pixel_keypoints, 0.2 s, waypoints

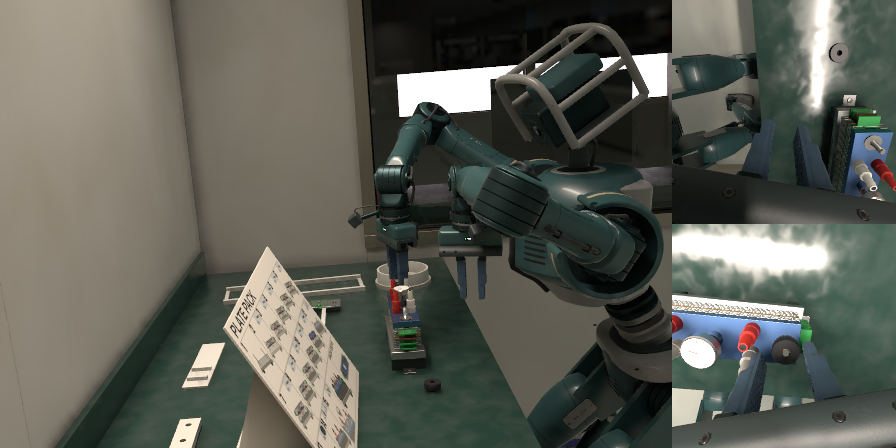R 133 112 1546, 8 97 22, -31 -18 93, 38. L 251 124 1340, 8 97 21, -97 2 26, 22. Base. Camera 1365, -8 -97 -21

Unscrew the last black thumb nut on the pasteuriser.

R558495501560583500562571501 L632505500 B500500500
